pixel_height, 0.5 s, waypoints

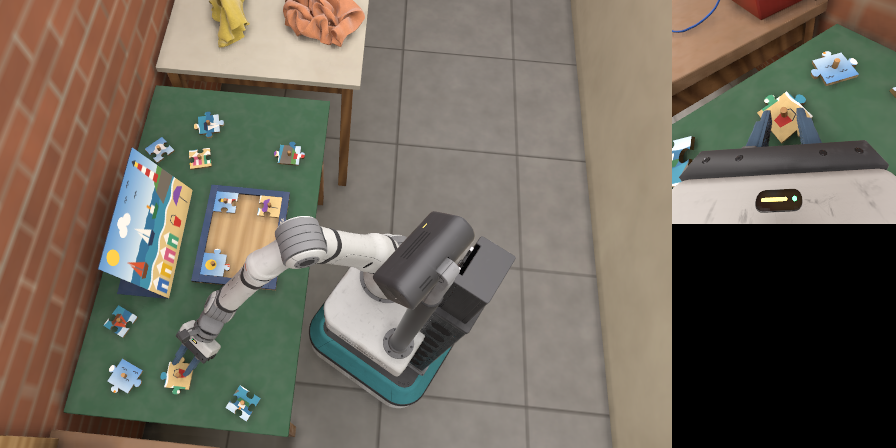R -400 1511 216, -53 60 -59, -75 -1 67, 34. Base. Camera 1560, 1 92 39, 100 -1 0

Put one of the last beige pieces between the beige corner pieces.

R177373027500500500467 B500500500
